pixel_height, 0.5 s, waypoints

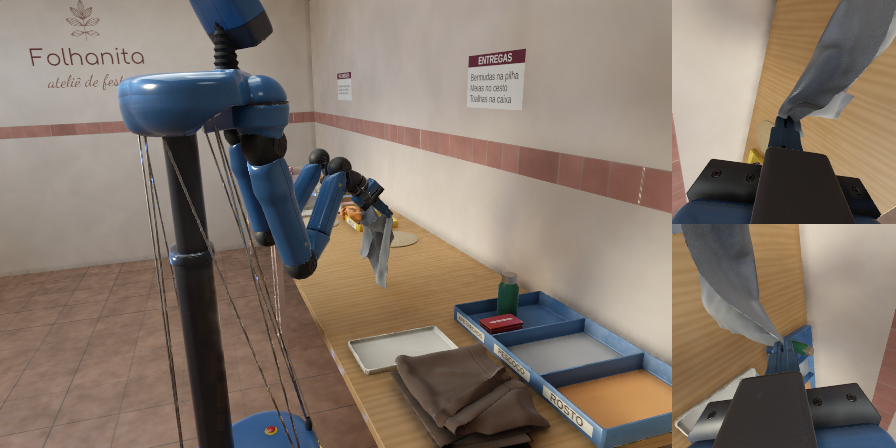R 153 401 1501, 68 71 20, 68 -71 20, 2. L 82 402 1735, 67 71 21, -64 70 -31, 2. Base. Camera 720, -1 28 96, 100 4 0

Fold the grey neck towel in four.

R386212320500500500498 L361197318508509503498 B500500500
